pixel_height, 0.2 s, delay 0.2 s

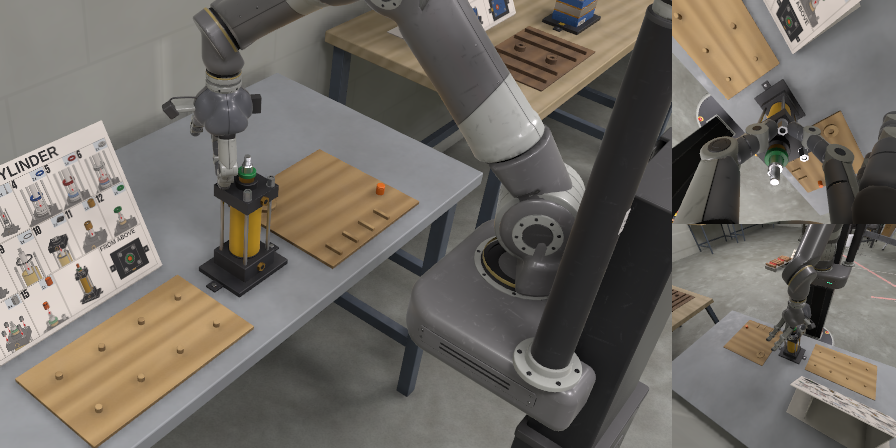R -121 880 1253, 0 100 0, -27 0 96, 11, tips 0 -20 176, 30 125 157, 0 14 179, -30 124 158. Base. Camera 1101, 6 62 79, 100 -10 0

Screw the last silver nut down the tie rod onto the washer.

R222171220500596500489t500501500i500499501m500498499r500500500 B500500500
